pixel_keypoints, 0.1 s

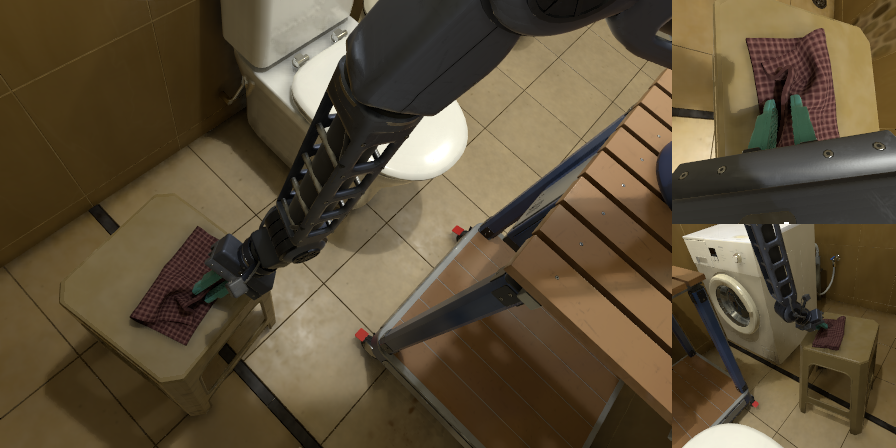R -232 120 786, -76 48 44, -65 -61 -45, 17. Camera 1330, 20 -39 -90

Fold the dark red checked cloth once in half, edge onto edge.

R430565494391617494375600494
